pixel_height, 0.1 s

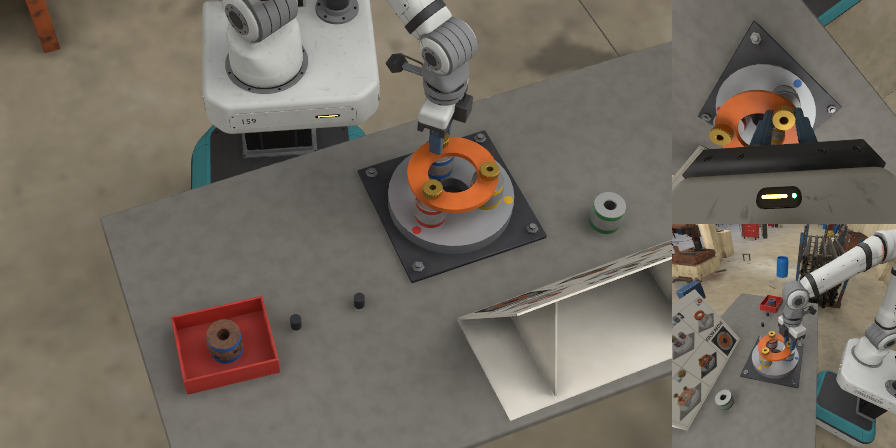R 140 1452 1157, 0 100 0, 40 0 92, 30. Camera 1559, -2 83 56, 100 2 0

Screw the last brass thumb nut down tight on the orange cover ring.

R439138106500557500470
